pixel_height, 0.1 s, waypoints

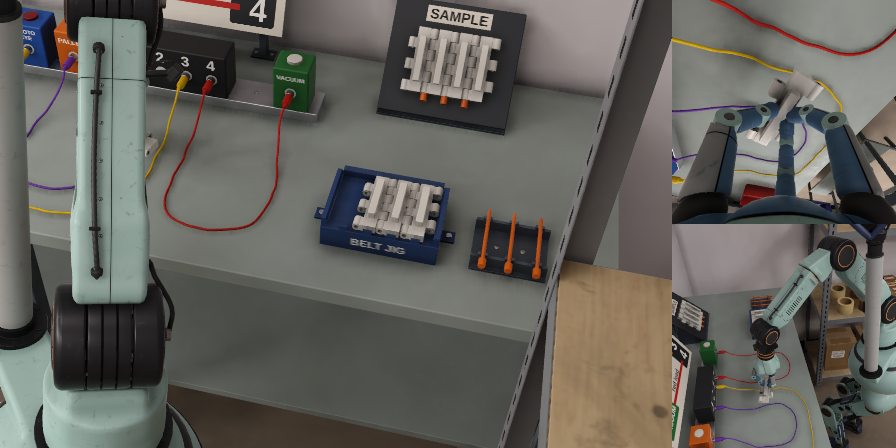R -308 972 1192, 1 100 3, -40 3 -92, 7, tips 0 -15 146, 6 8 143, -6 8 142. Base. Camera 1054, 3 70 71, 100 -4 0

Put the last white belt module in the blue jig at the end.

R145124103500519500493t500516491i489489491m511490492 B499500500
